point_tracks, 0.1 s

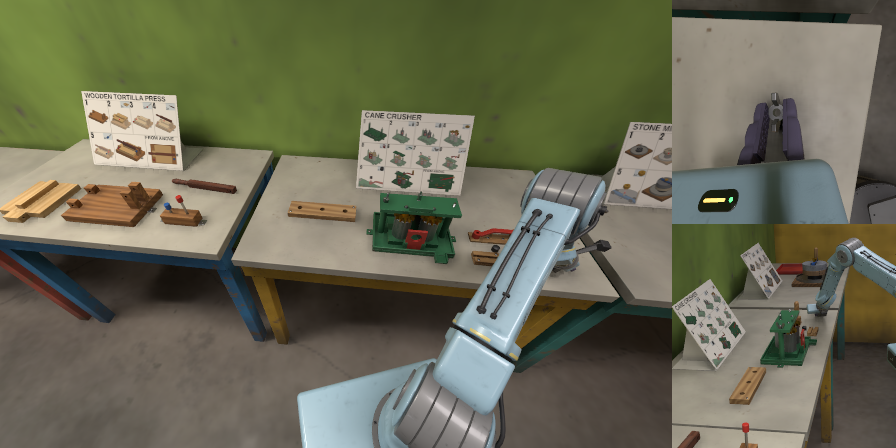R 718 131 828, 73 37 58, 20 69 -69, 16. Base. Camera 695, 0 -71 -71
0: (559.5, 254.0, 0.759)
1: (564.6, 261.1, 0.841)
2: (574.1, 270.6, 0.816)
base: (0.000, 0.000, 0.000)

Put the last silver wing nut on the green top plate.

0: (559.9, 253.6, 0.758)
1: (567.1, 262.8, 0.834)
2: (572.3, 268.0, 0.820)
base: (0.000, 0.000, 0.001)
